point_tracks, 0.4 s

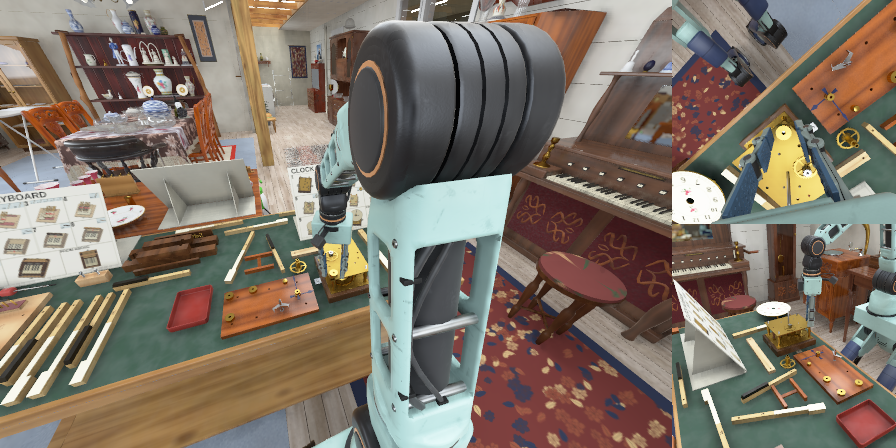R -7 132 645, 0 82 58, -99 -7 11, 39. Base. Camera 603, 0 -81 -58
0: (332.0, 236.2, 0.576)
1: (342.6, 269.7, 0.642)
2: (322.4, 267.8, 0.648)
base: (0.000, 0.000, 0.000)

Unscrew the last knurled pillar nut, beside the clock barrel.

0: (331.7, 236.2, 0.576)
1: (336.0, 269.1, 0.644)
2: (329.1, 268.5, 0.646)
